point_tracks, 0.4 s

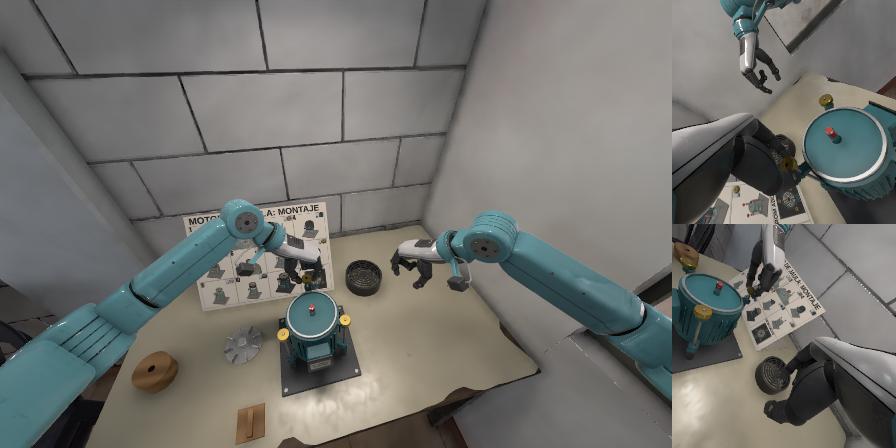R 172 130 546, -1 78 63, -69 -46 56, 23, tips 15 20 124, 15 73 126, 6 43 74. L -74 135 556, 0 78 63, -97 15 -18, 10, tips 15 -29 124, 15 -65 125, 6 -44 66. Base. Camera 1432, 0 -78 -63
0: (417.3, 240.6, 0.470)
1: (413.4, 281.8, 0.534)
2: (398.1, 271.3, 0.558)
3: (0.015, 0.020, 0.124)
4: (0.015, 0.073, 0.126)
5: (0.006, 0.043, 0.074)
10: (300.6, 242.4, 0.480)
11: (299.3, 278.4, 0.553)
12: (311.4, 276.1, 0.559)
13: (0.015, -0.029, 0.124)
14: (0.015, -0.065, 0.125)
15: (0.006, -0.044, 0.066)
base: (0.000, 0.000, 0.000)

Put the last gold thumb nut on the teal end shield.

0: (417.4, 240.6, 0.470)
1: (413.5, 281.8, 0.534)
2: (398.2, 271.3, 0.558)
10: (300.8, 242.8, 0.483)
11: (301.5, 278.2, 0.557)
12: (309.5, 276.7, 0.561)
13: (0.015, -0.034, 0.123)
14: (0.015, -0.060, 0.124)
